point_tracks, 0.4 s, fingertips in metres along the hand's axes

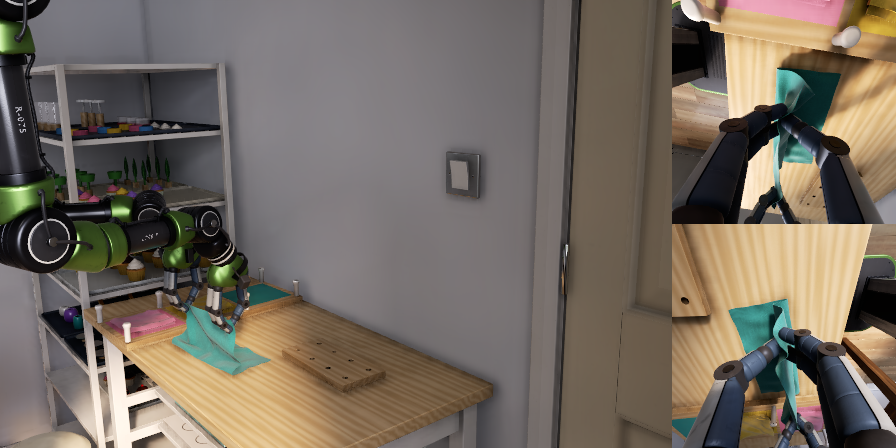R -229 210 1404, -4 97 23, -76 11 -64, 0, tips 0 -8 146, 12 3 148, -12 3 148. L -348 185 1533, 4 99 12, 73 -11 67, 0, tips 0 5 147, 12 -5 148, -12 -6 147. Base. Camera 1383, -3 -98 -21
0: (226.9, 268.1, 1.377)
1: (230.5, 321.6, 1.410)
2: (222.3, 323.6, 1.397)
3 thumb: (0.000, -0.008, 0.146)
4 index: (0.012, 0.003, 0.148)
5 middle: (-0.012, 0.003, 0.148)
10: (180.6, 251.9, 1.519)
11: (188.0, 302.4, 1.540)
12: (180.3, 304.1, 1.526)
13 thumb: (0.000, 0.005, 0.147)
14 index: (0.012, -0.005, 0.148)
15 middle: (-0.012, -0.006, 0.147)
base: (0.000, 0.000, 0.000)

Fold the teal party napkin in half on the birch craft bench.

0: (224.0, 268.2, 1.372)
1: (228.1, 321.5, 1.406)
2: (219.8, 323.6, 1.393)
3 thumb: (0.000, 0.004, 0.141)
4 index: (0.012, -0.007, 0.143)
5 middle: (-0.012, -0.006, 0.143)
10: (176.8, 251.1, 1.513)
11: (184.6, 301.8, 1.534)
12: (176.9, 303.4, 1.520)
13 thumb: (0.000, -0.007, 0.140)
14 index: (0.012, 0.005, 0.143)
15 middle: (-0.012, 0.003, 0.143)
